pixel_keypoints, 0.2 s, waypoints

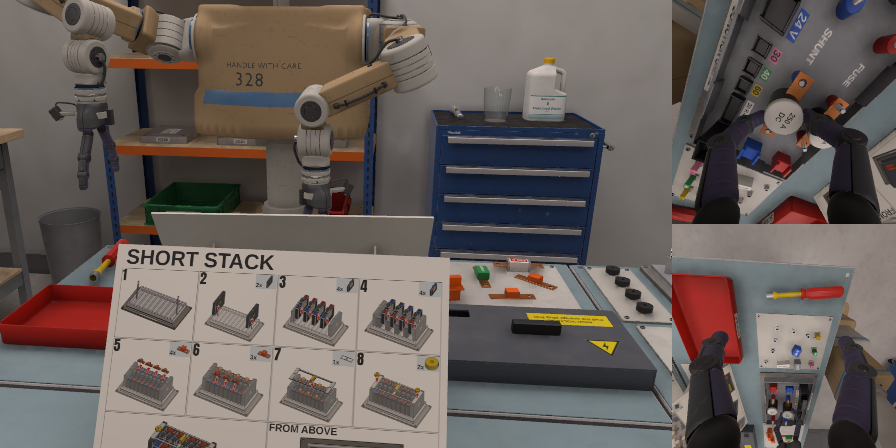R -490 -105 1275, -1 95 32, 9 -32 94, 126, tips 0 -74 146, 0 74 147. L -42 51 1323, 0 95 32, 49 28 -82, 37, tips 0 27 146, 0 -27 147. Base. Camera 537, 1 -95 -32

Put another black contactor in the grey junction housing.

R258337500249437500280411500t500500500i500500500 L479460502485544507476535497t500477492i500534486 B500500500
